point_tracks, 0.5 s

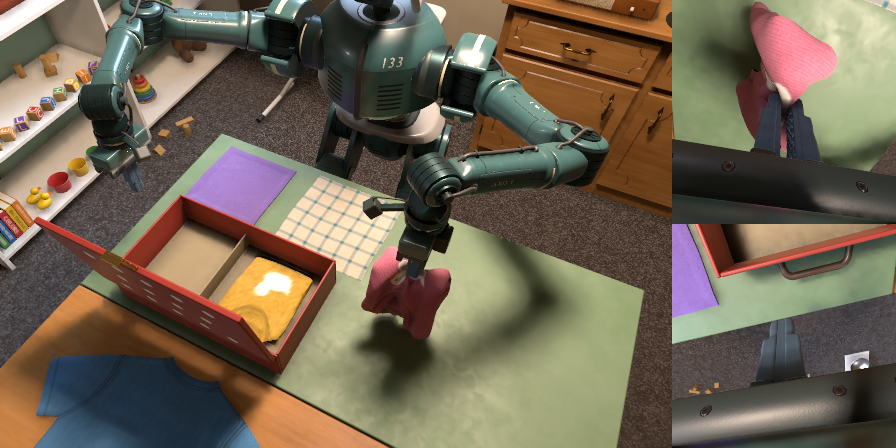R -418 -82 1071, 0 65 76, -45 67 -59, 0. L 135 75 885, -2 66 75, 41 -68 61, 7. Base. Camera 946, -1 -61 -79
0: (116.8, 139.3, 0.980)
1: (138.3, 180.9, 1.077)
2: (131.8, 187.0, 1.065)
10: (423.8, 220.1, 0.795)
11: (415.8, 260.5, 0.894)
12: (410.9, 272.0, 0.877)
base: (0.000, 0.000, 0.000)

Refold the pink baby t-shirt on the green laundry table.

0: (116.9, 139.2, 0.980)
1: (138.4, 180.8, 1.077)
2: (131.8, 187.0, 1.065)
10: (425.6, 221.1, 0.817)
11: (416.9, 261.6, 0.914)
12: (412.4, 272.1, 0.898)
